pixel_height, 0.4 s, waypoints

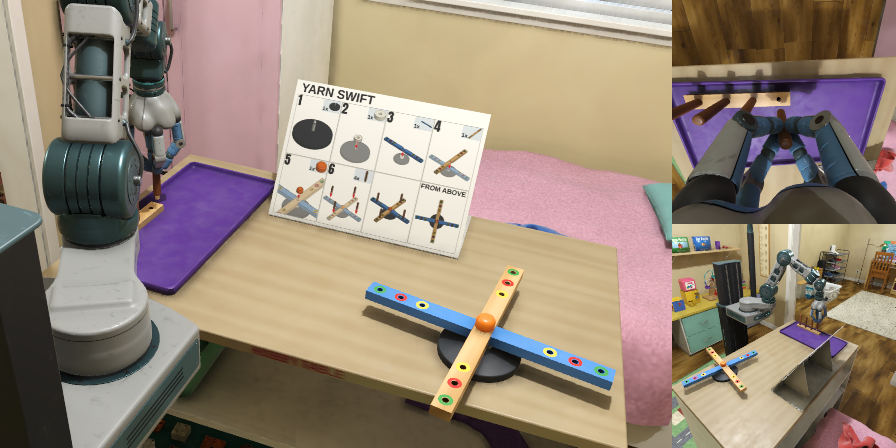R -321 642 1269, -1 100 9, 91 -3 41, 10, tips 0 -14 157, 15 0 157, 0 15 157, -15 0 157. Base. Camera 773, 4 51 86, 100 -7 0

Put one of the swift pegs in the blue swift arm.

R219161173500525499490t500511494i483500490m500482490r517500490 B500500500
